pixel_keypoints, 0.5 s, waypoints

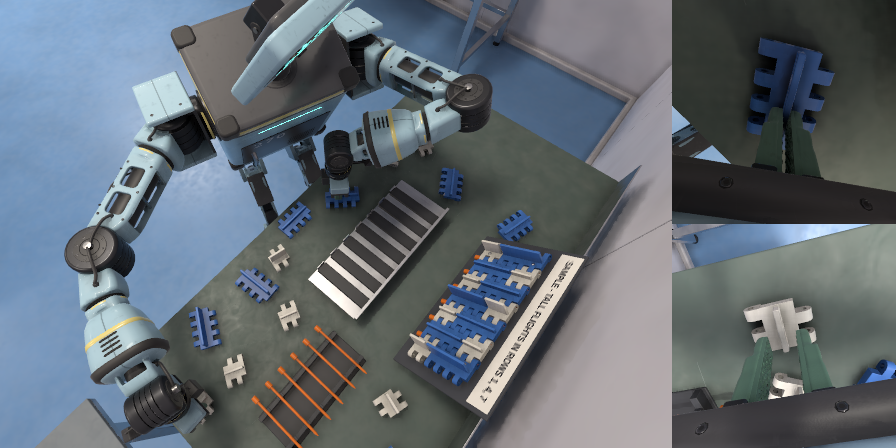R -311 397 825, 1 42 91, -76 -59 28, 24. L 7 -87 1074, 0 43 90, 7 90 -43, 5. Base. Camera 962, -1 -43 -90

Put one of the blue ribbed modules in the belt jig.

R339765500 L511403435511445443510437440 B500500500
